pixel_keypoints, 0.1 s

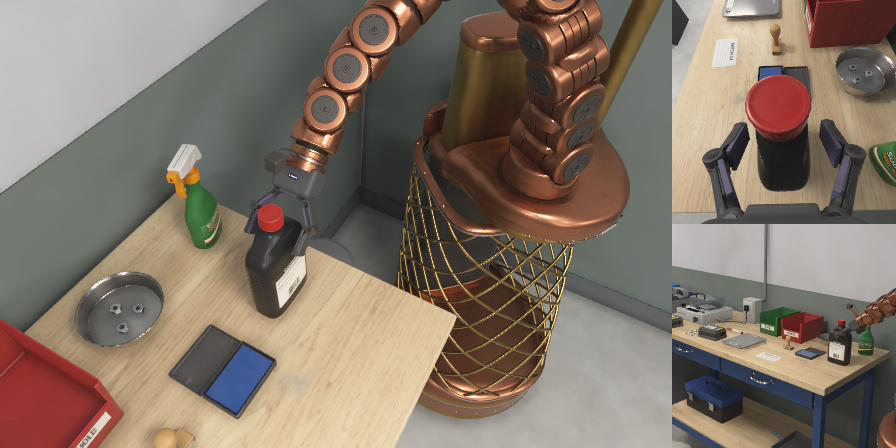R -101 28 829, -38 92 7, -87 -38 32, 82. Camera 1706, 0 -64 -77

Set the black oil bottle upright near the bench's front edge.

R466434516465552517414515516
